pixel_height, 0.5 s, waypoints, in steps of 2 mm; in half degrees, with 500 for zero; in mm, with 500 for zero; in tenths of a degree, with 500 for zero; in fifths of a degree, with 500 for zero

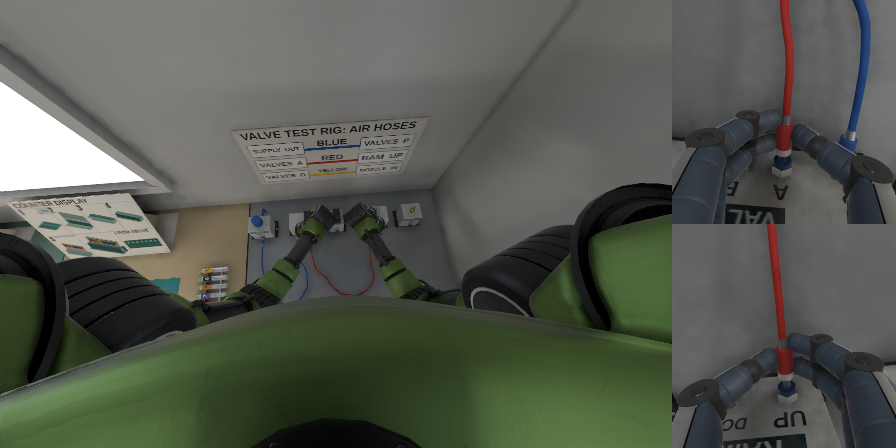R 139 926 307, -4 100 -1, -99 -4 -9, 6, tips 0 -12 144, 12 10 146, -12 12 147. L -110 925 286, 3 100 -1, -100 2 -8, 6, tips 0 13 144, 12 -10 146, -12 -11 146. Base. Head -5 69. Camera 1819, 0 93 36, 100 0 0

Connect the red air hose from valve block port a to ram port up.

R366230447501500500494t500523488i500482491m500479490 L309234448501500500494t500478489i500518491m500519490
